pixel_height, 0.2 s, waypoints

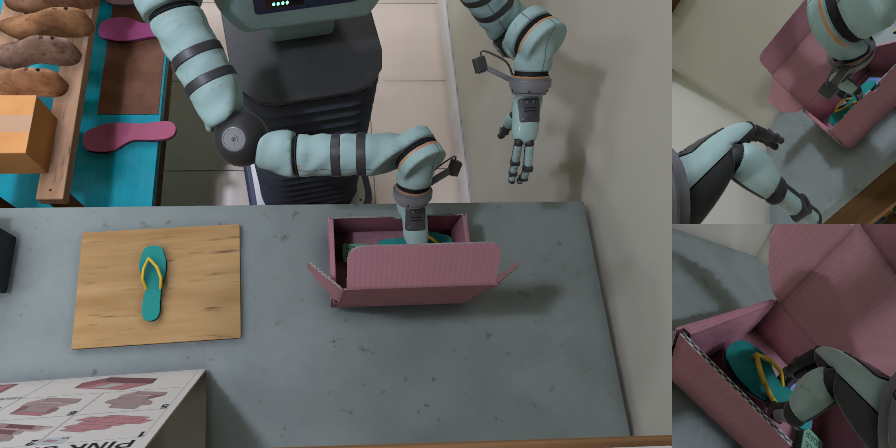R 173 927 295, -1 100 0, 5 0 -100, 26, tips 12 20 104, 17 57 105, 4 59 105. L 335 821 427, 2 98 -20, -6 21 98, 81, tips 13 11 103, 18 -89 104, 4 -90 105. Base. Camera 981, 3 94 34, 100 -4 0

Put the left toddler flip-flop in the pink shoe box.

R406249022500500499485t501519495i501490498m500491497 L508155160500500500500t500500500i500500500 B500500500
